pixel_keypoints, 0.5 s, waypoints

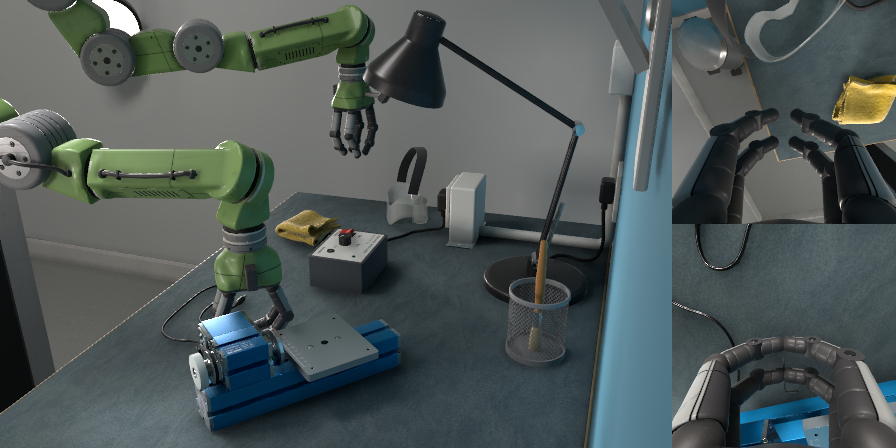R -120 167 1015, 4 92 38, 97 -12 20, 0, tips 18 -6 133, 18 6 133, -18 6 131, -18 -7 131. L 40 -162 1495, 3 93 38, -61 32 -73, 12, tips 18 14 146, 18 -14 147, -18 -14 146, -18 14 146. Camera 555, -4 -92 -38

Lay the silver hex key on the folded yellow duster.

R407515516407626516420623516t500502497i500493495m500497498r500503498 L516304500512390498523384501t500500500i500500500m500499500r500501500
